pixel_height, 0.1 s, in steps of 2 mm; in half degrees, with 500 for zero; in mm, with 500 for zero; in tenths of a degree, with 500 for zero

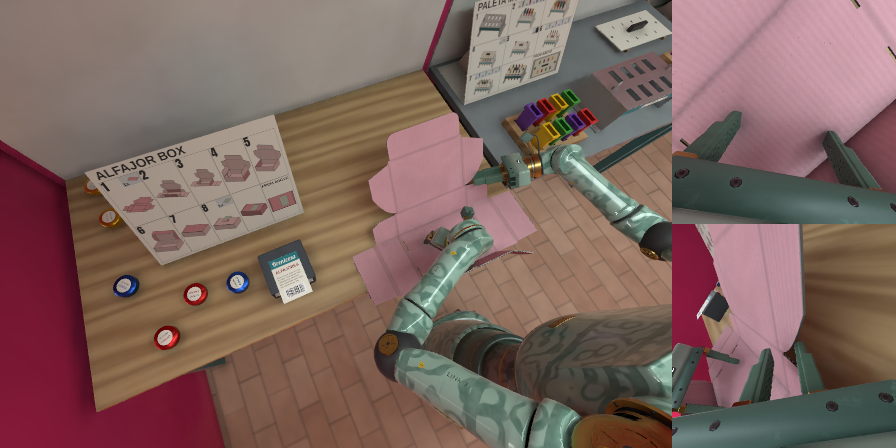R 438 758 442, -89 45 -3, 21 48 85, 26. L 335 820 242, 11 98 17, 84 0 -54, 96. Base. Camera 1636, 3 93 36, 100 -3 0

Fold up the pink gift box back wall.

R478173435491515494497 L442250404500499500499 B500500500
